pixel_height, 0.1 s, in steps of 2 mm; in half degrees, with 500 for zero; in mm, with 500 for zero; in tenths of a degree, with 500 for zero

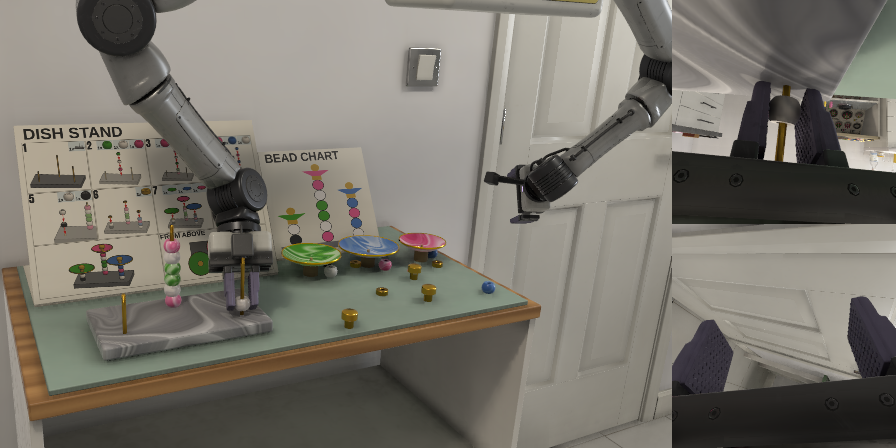R 433 379 1521, -12 47 87, -6 -88 46, 94. L -121 430 986, 13 82 -56, 97 0 23, 23. Base. Camera 1304, 2 29 96, 100 -5 0

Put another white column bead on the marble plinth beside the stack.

R518197462 L241299437500500500517 B500500500
